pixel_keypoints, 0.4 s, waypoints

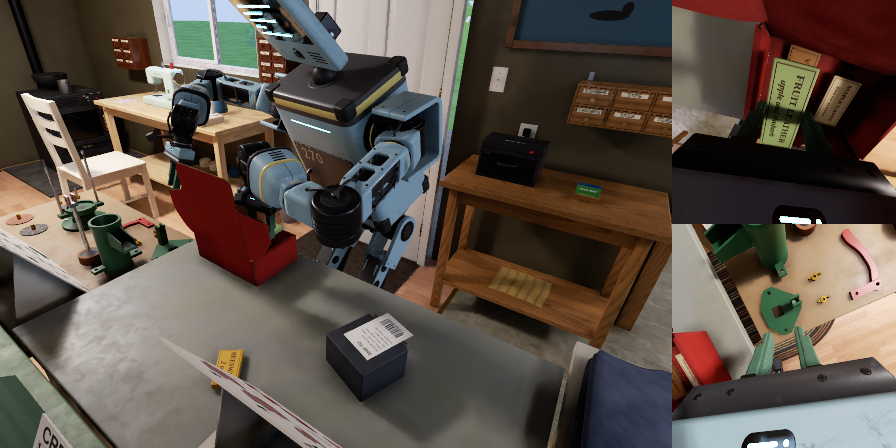R -511 -127 1206, -27 93 25, -67 -37 64, 30. L -197 20 1026, -1 88 48, -84 -27 47, 49. Base. Camera 1424, 2 -88 -48

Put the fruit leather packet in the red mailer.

R345383500342442500336435500 L417482535414534531430545535
